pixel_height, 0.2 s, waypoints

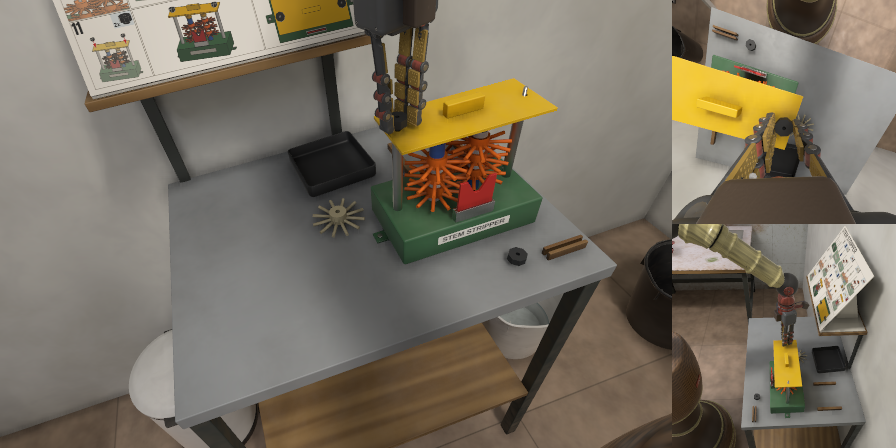R 52 304 512, 0 100 0, -80 0 -61, 27. Base. Camera 545, -8 71 70, 99 11 0

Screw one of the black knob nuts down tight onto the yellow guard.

R396113240500500500512 B500500500
